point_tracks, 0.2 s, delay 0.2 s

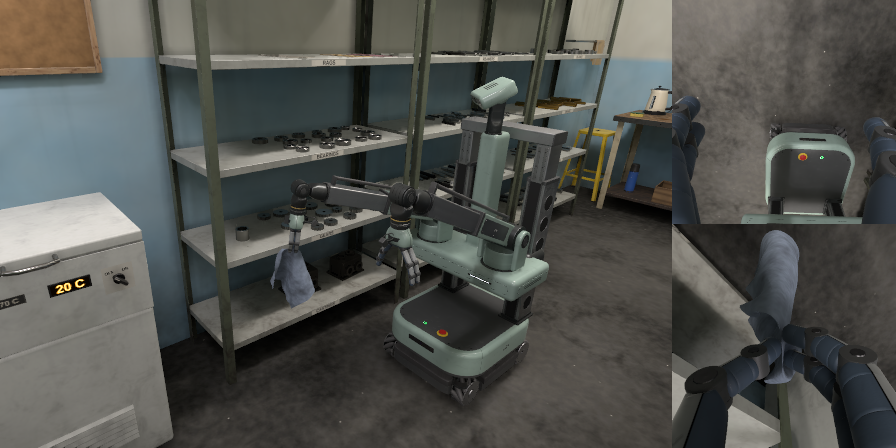R -169 96 1770, -14 93 33, 8 34 -94, 0, tips 0 -10 146, 12 6 147, -12 6 147. L 186 143 1381, -2 92 38, -64 -31 70, 126, tips 0 75 145, 12 -74 147, -12 -74 147. Camera 1442, 2 -92 -38
0: (295.6, 218.8, 1.731)
1: (292.2, 246.3, 1.779)
2: (292.1, 248.3, 1.761)
3: (0.000, -0.010, 0.146)
4: (0.012, 0.006, 0.147)
5: (-0.012, 0.006, 0.147)
10: (398.3, 233.8, 1.335)
11: (378.5, 260.8, 1.432)
12: (413.6, 278.8, 1.330)
13: (0.000, 0.075, 0.145)
14: (0.012, -0.074, 0.147)
15: (-0.012, -0.074, 0.147)

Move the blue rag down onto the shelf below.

0: (295.5, 209.4, 1.717)
1: (292.0, 237.4, 1.765)
2: (292.0, 239.3, 1.747)
3: (0.000, 0.008, 0.138)
4: (0.012, -0.006, 0.141)
5: (-0.012, -0.008, 0.141)
10: (399.2, 221.7, 1.321)
11: (379.1, 249.7, 1.418)
12: (414.6, 267.1, 1.316)
